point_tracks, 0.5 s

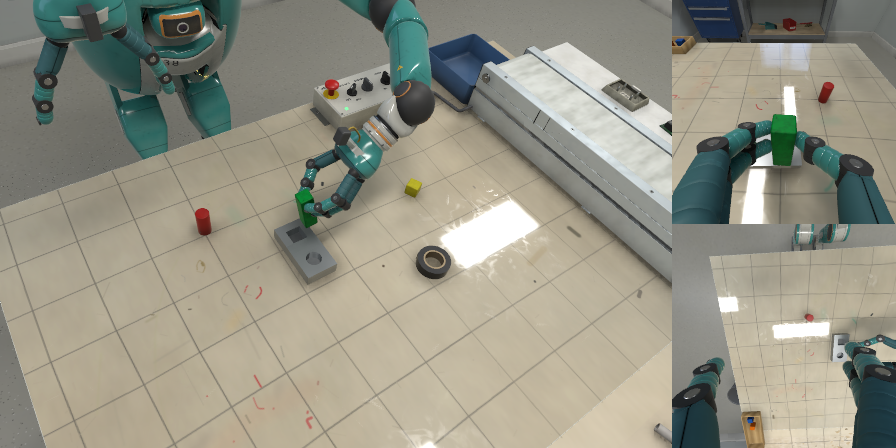R -283 -160 632, -10 61 78, 83 -39 40, 126, tips 0 -75 146, 12 74 147, -12 74 147. L -45 -42 873, -73 67 17, -51 -69 51, 20, tips 0 18 145, 12 -19 146, -12 -19 146. Camera 774, 10 -61 -79
0: (77.4, 1.7, 0.538)
1: (43.9, 111.5, 0.602)
2: (163.2, 78.0, 0.661)
3: (0.000, -0.075, 0.146)
4: (0.012, 0.074, 0.147)
5: (-0.012, 0.074, 0.147)
10: (360.5, 150.3, 0.852)
11: (303.3, 191.0, 0.883)
12: (314.7, 206.5, 0.862)
13: (0.000, 0.018, 0.145)
14: (0.012, -0.019, 0.146)
15: (-0.012, -0.019, 0.146)

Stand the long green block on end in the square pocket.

0: (77.5, 2.1, 0.538)
1: (43.9, 111.7, 0.603)
2: (163.2, 78.2, 0.662)
10: (355.5, 164.4, 0.881)
11: (297.6, 202.9, 0.889)
12: (305.1, 212.8, 0.877)
13: (0.000, 0.007, 0.141)
14: (0.012, -0.007, 0.142)
15: (-0.012, -0.010, 0.143)
